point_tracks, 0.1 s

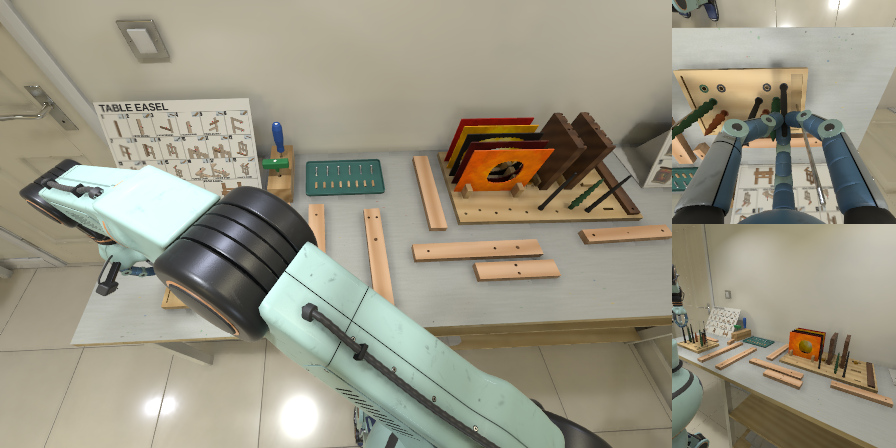R -384 93 622, -2 54 84, -89 -40 24, 4, tips 0 -10 146, 9 5 146, -9 4 146. Base. Camera 742, 0 -55 -84
0: (123.5, 238.6, 0.521)
1: (160.6, 268.9, 0.619)
2: (152.5, 264.1, 0.624)
3: (0.000, -0.010, 0.146)
4: (0.009, 0.005, 0.146)
5: (-0.009, 0.004, 0.146)
base: (0.000, 0.000, 0.000)

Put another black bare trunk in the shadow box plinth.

0: (124.0, 239.1, 0.523)
1: (162.4, 270.1, 0.619)
2: (151.4, 263.6, 0.627)
3: (0.000, -0.016, 0.146)
4: (0.015, 0.008, 0.146)
5: (-0.015, 0.008, 0.146)
